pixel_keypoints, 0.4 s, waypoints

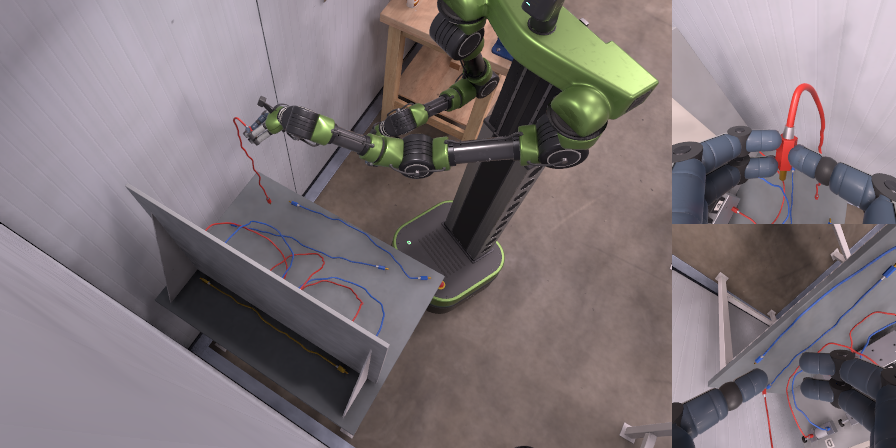R 114 -236 1901, -40 72 57, 36 70 -62, 24, tips 0 -21 130, 12 20 130, -12 20 131. L -257 -274 1514, -82 21 54, 21 -75 62, 6, tips 0 12 128, 12 -11 130, -12 -11 129. Base. Camera 2692, -3 -42 -91

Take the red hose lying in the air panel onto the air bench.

R544365500526398502533411498t500499500i500500500m500500500 L440348509412363509411368513t500487494i500519482m500517487 B500500500
